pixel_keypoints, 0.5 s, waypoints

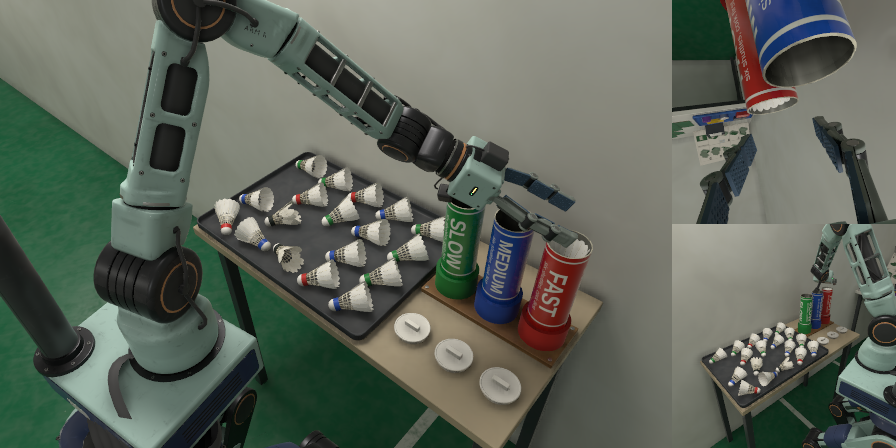R 354 -11 818, 89 45 6, 28 -65 71, 76. Camera 845, -6 -75 -66

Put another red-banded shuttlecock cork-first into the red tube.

R575347575624426617627401579
